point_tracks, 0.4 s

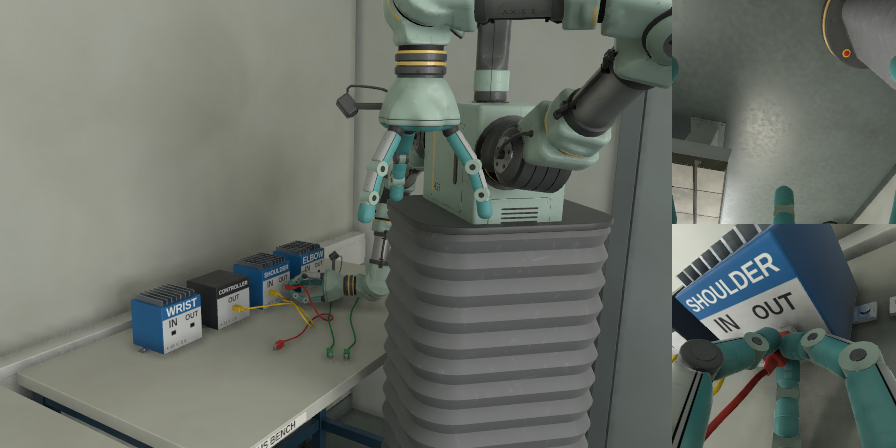R -122 179 1821, -99 2 15, 11 77 63, 5, tips 0 -11 147, 5 3 143, -11 10 147. L 97 -26 764, -1 98 22, -19 -22 96, 142, tips 0 82 147, 71 -41 147, -71 -41 147. Base. Camera 627, 1 -98 -22
0: (333.7, 284.5, 1.802)
1: (292.1, 281.6, 1.813)
2: (293.5, 287.8, 1.829)
3: (0.000, -0.011, 0.147)
4: (0.005, 0.003, 0.143)
5: (-0.011, 0.010, 0.147)
10: (418.2, 101.5, 0.737)
11: (395.7, 190.7, 0.842)
12: (437.6, 215.8, 0.686)
13: (0.000, 0.082, 0.147)
14: (0.071, -0.041, 0.147)
15: (-0.071, -0.041, 0.147)
base: (0.000, 0.000, 0.000)

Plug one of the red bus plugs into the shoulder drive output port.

0: (332.3, 284.3, 1.804)
1: (290.6, 280.7, 1.814)
2: (292.3, 288.1, 1.833)
3: (0.000, 0.010, 0.134)
4: (-0.013, -0.007, 0.129)
5: (0.014, -0.009, 0.127)
10: (418.5, 101.5, 0.737)
11: (395.9, 190.7, 0.841)
12: (437.9, 215.9, 0.686)
